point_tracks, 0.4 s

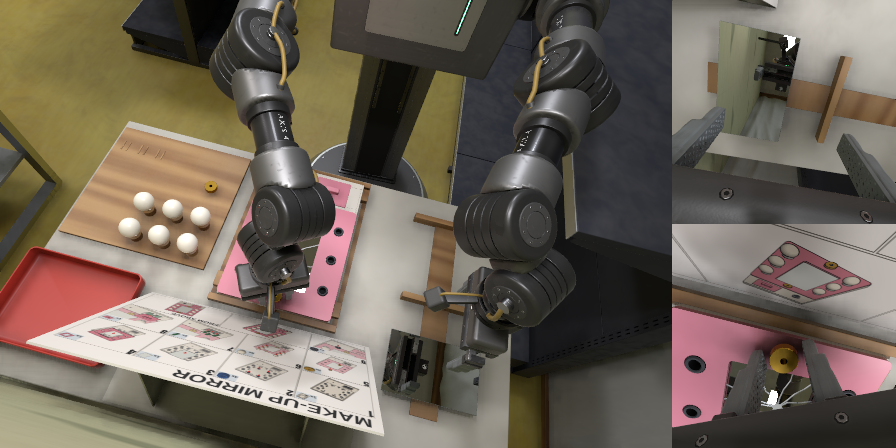R -112 131 741, -10 47 88, -96 18 -21, 36. L 198 166 642, -11 47 88, 27 -84 48, 110. Base. Camera 767, 10 -47 -88
0: (271.8, 270.4, 0.636)
1: (289.2, 291.0, 0.747)
2: (258.7, 297.5, 0.735)
10: (493.1, 305.5, 0.537)
11: (463.8, 290.0, 0.673)
12: (454.1, 368.5, 0.611)
base: (0.000, 0.000, 0.000)

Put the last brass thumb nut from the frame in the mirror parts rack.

0: (271.4, 270.6, 0.634)
1: (286.3, 302.9, 0.735)
2: (261.5, 286.0, 0.745)
10: (493.3, 305.5, 0.536)
11: (464.0, 289.9, 0.672)
12: (454.3, 368.6, 0.610)
